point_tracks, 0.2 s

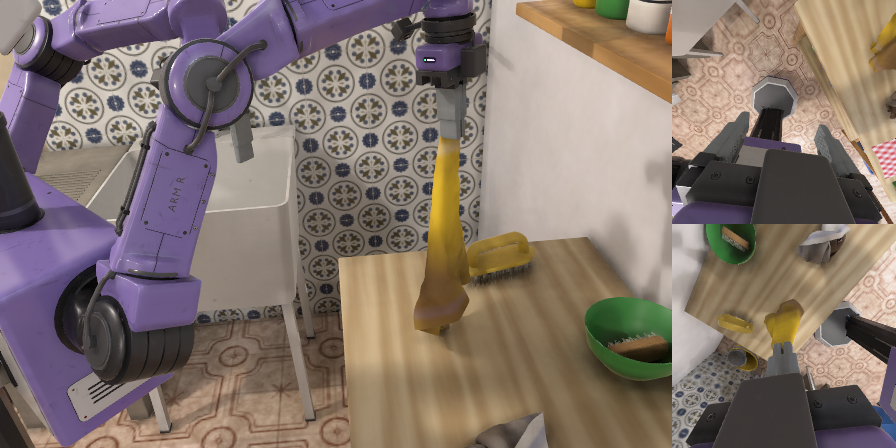R 165 -135 784, 13 88 46, -66 43 -62, 2. L -179 -125 881, 8 86 51, 73 30 -62, 94. Camera 684, -8 -86 -51
0: (448.4, 40.4, 0.728)
1: (455.6, 125.2, 0.791)
2: (447.5, 130.1, 0.777)
10: (208.0, 69.4, 0.820)
11: (245.2, 152.6, 0.846)
12: (201.9, 137.4, 0.916)

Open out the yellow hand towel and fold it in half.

0: (436.7, 20.2, 0.720)
1: (445.3, 107.2, 0.783)
2: (435.7, 112.6, 0.767)
10: (207.9, 69.4, 0.820)
11: (245.2, 152.6, 0.846)
12: (201.9, 137.4, 0.916)
